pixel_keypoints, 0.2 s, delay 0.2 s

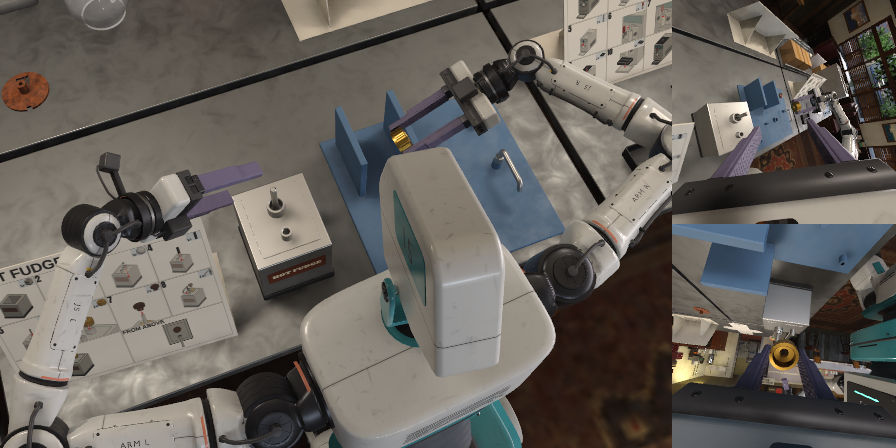R 125 -155 1380, -83 52 21, 41 82 -41, 49. L -154 -61 1179, 67 -27 70, 56 -43 -70, 85. Base. Camera 1460, -1 -43 -90

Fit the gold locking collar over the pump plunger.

R613336494547364475561401478 L368459528444407517419456520 B500500500
